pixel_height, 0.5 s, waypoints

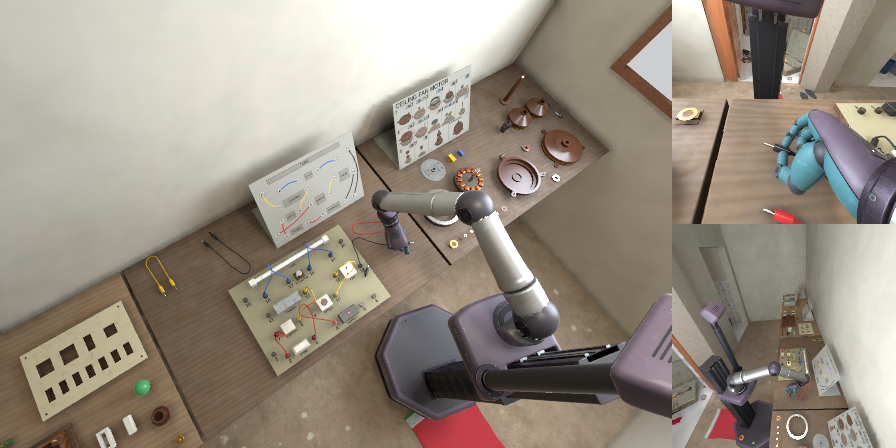R 389 1292 490, 45 89 7, 15 0 -99, 1, tips 18 35 106, 19 56 108, 6 45 63, -10 43 56, -22 42 51. Base. Camera 1323, 8 91 40, 100 -9 0

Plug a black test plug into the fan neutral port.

R421232101498508507499t501506497i501494497m500500500r500500501l500500501 B500500500
